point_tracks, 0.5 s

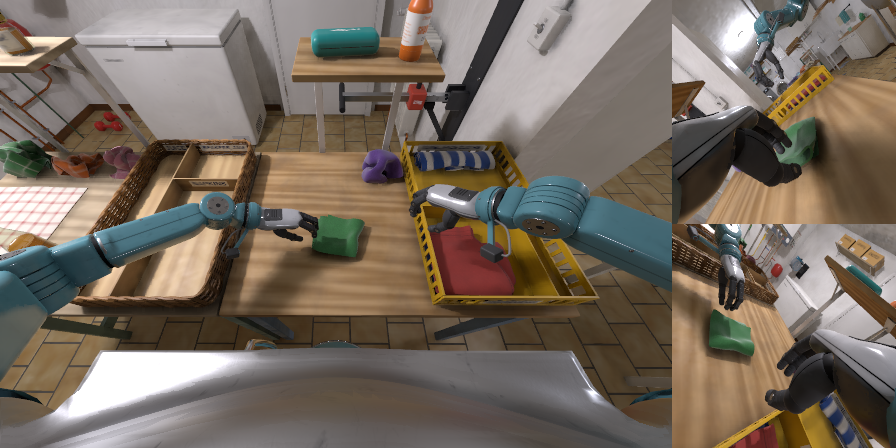R 203 -10 515, -11 42 90, -63 -73 26, 35, tips 15 22 124, 21 72 125, 4 72 125. L -81 31 608, 42 43 80, -89 36 28, 27, tips 15 -26 124, 21 -68 125, 4 -68 126. Base. Head 0 57. Camera 582, 0 -54 -84
0: (454.2, 189.9, 0.407)
1: (432.1, 227.4, 0.508)
2: (414.8, 210.2, 0.523)
3: (0.015, 0.022, 0.124)
4: (0.021, 0.072, 0.125)
5: (0.004, 0.072, 0.125)
10: (277.1, 214.3, 0.512)
11: (297.7, 237.5, 0.615)
12: (312.5, 231.5, 0.601)
13: (0.015, -0.026, 0.124)
14: (0.021, -0.068, 0.125)
15: (0.004, -0.068, 0.126)
base: (0.000, 0.000, 0.000)
head: (0.001, 1.000)

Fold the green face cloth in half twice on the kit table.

0: (454.2, 190.0, 0.407)
1: (432.0, 227.4, 0.508)
2: (414.8, 210.2, 0.523)
3: (0.015, 0.023, 0.124)
5: (0.004, 0.071, 0.125)
10: (286.0, 222.2, 0.537)
11: (306.3, 242.9, 0.638)
12: (320.4, 237.1, 0.623)
